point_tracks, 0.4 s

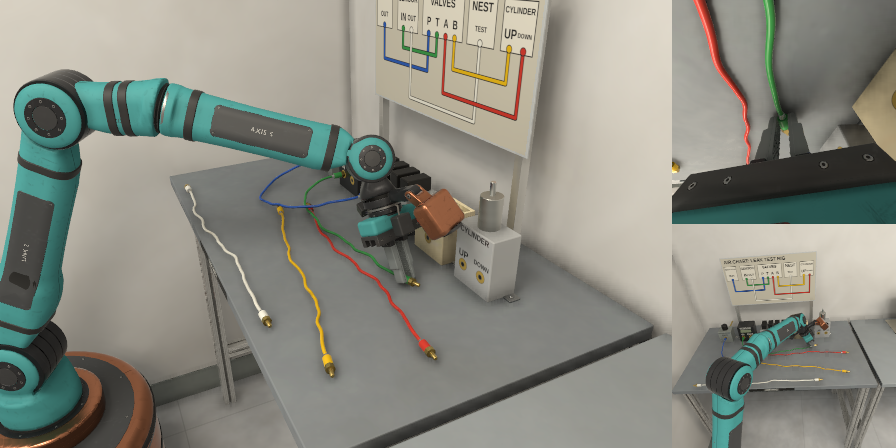R 128 93 1005, 30 95 12, 76 -32 57, 13. Camera 558, -4 -89 -45
0: (384.9, 212.1, 0.991)
1: (397.7, 276.6, 0.996)
2: (409.8, 270.0, 1.014)

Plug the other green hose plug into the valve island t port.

0: (375.7, 187.2, 0.974)
1: (395.4, 250.0, 0.987)
2: (401.3, 245.6, 1.001)
